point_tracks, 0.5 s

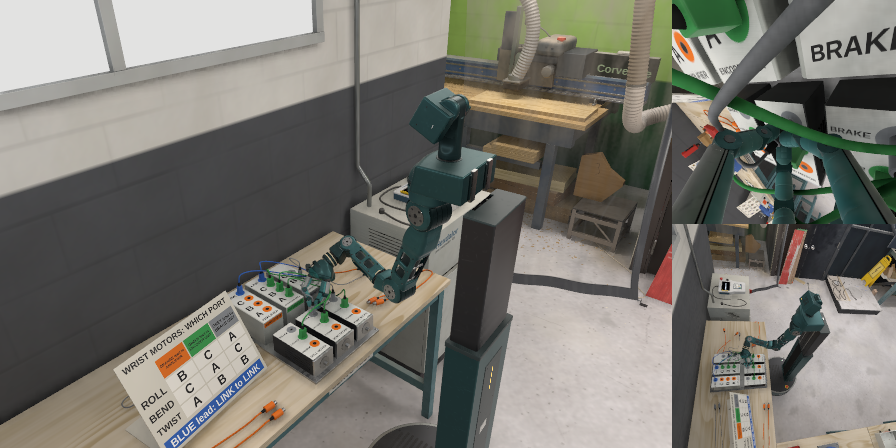R -77 286 1844, -25 97 -9, 95 26 16, 6, tips 0 -15 153, 3 2 148, -13 8 153. Base. Camera 1252, -2 -88 -48
0: (321.9, 270.2, 1.855)
1: (310.2, 301.9, 1.842)
2: (317.0, 303.6, 1.846)
3: (0.000, -0.015, 0.153)
4: (0.003, 0.002, 0.148)
5: (-0.013, 0.008, 0.153)
base: (0.000, 0.000, 0.000)

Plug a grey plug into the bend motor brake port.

0: (322.0, 271.2, 1.858)
1: (311.0, 303.1, 1.845)
2: (316.4, 304.4, 1.848)
3: (0.000, -0.003, 0.147)
4: (-0.002, -0.001, 0.145)
5: (0.002, -0.001, 0.144)
